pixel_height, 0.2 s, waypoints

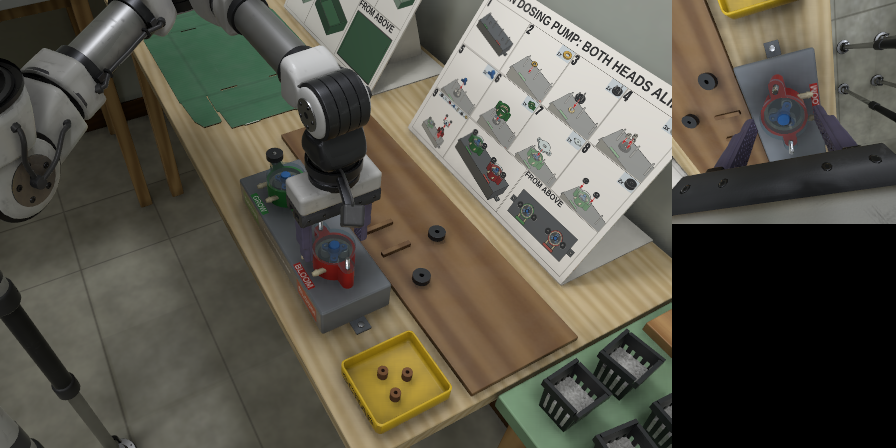R -2 606 531, 0 100 0, -89 0 -46, 72. Base. Camera 706, 0 73 68, 100 0 0

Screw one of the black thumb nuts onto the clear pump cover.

R334232113500499500500 B500500500
